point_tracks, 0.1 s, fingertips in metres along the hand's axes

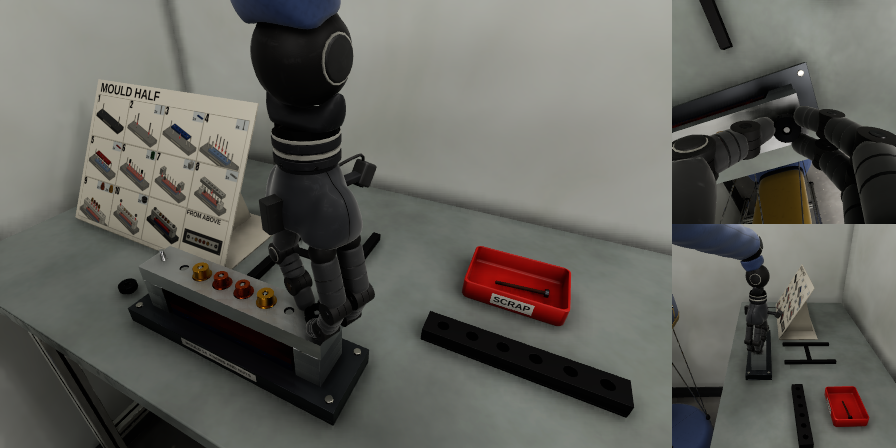R -23 93 430, 1 84 54, 64 41 -65, 17, tips 0 -20 176, 15 19 177, -15 19 178. Base. Camera 435, -1 -84 -54
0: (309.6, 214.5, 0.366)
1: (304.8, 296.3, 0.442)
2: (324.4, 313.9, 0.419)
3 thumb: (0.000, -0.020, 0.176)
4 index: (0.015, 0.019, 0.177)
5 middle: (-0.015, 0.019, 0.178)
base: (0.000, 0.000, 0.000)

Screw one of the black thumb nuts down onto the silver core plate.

0: (311.4, 213.6, 0.366)
1: (313.5, 297.5, 0.440)
2: (317.8, 311.0, 0.421)
3 thumb: (0.000, -0.008, 0.171)
4 index: (0.015, 0.011, 0.175)
5 middle: (-0.015, 0.010, 0.174)
